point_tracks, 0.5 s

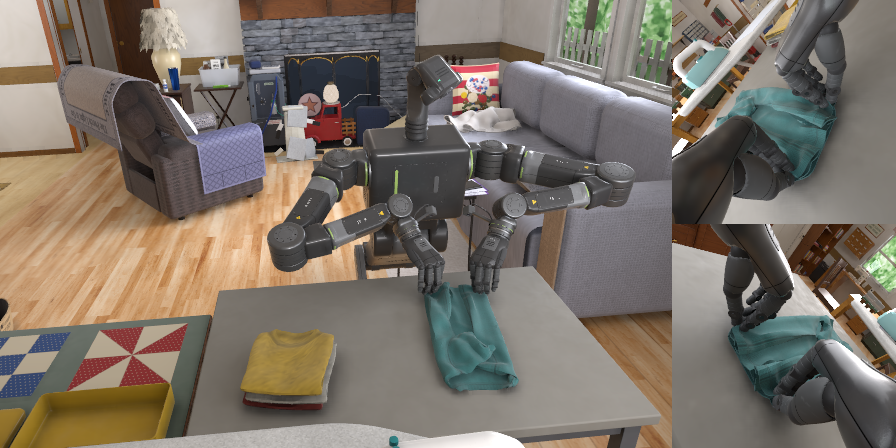R 250 164 1339, 11 94 31, 53 21 -82, 0, tips 13 40 125, 17 51 126, 5 50 126, -13 47 122, -28 49 109. L 365 163 1332, -5 94 32, 61 -23 76, 0, tips 11 -40 125, 17 -51 126, 4 -51 126, -13 -47 122, -28 -49 109. Base. Camera 1547, -4 -90 -42
0: (429.0, 243.3, 1.301)
1: (428.8, 285.2, 1.347)
2: (434.1, 287.6, 1.331)
3: (0.013, 0.040, 0.125)
4: (0.017, 0.051, 0.126)
5: (0.005, 0.050, 0.126)
6: (-0.013, 0.047, 0.122)
7: (-0.028, 0.049, 0.109)
10: (482.8, 242.7, 1.293)
11: (477.9, 284.8, 1.340)
12: (474.8, 287.3, 1.325)
13: (0.011, -0.040, 0.125)
14: (0.017, -0.051, 0.126)
15: (0.004, -0.051, 0.126)
16: (-0.013, -0.047, 0.122)
17: (-0.028, -0.049, 0.109)
base: (0.000, 0.000, 0.000)

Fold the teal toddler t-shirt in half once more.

0: (431.0, 236.6, 1.277)
1: (429.0, 278.3, 1.328)
2: (434.1, 281.2, 1.312)
3: (0.018, 0.065, 0.114)
4: (0.020, 0.035, 0.119)
5: (0.005, 0.043, 0.122)
6: (-0.013, 0.048, 0.122)
10: (483.7, 235.5, 1.272)
11: (480.1, 277.6, 1.323)
12: (477.2, 280.5, 1.308)
13: (0.018, -0.066, 0.114)
14: (0.020, -0.036, 0.119)
15: (0.005, -0.043, 0.122)
17: (-0.028, -0.050, 0.109)
